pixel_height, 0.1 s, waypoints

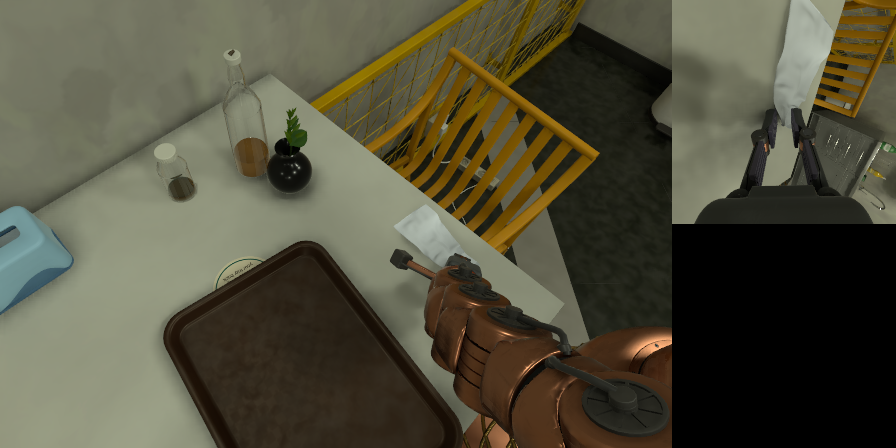R 237 692 330, 29 74 60, 32 -67 67, 18. Camera 718, 3 86 52, 100 -4 0

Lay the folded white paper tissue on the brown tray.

R455267023499499500493
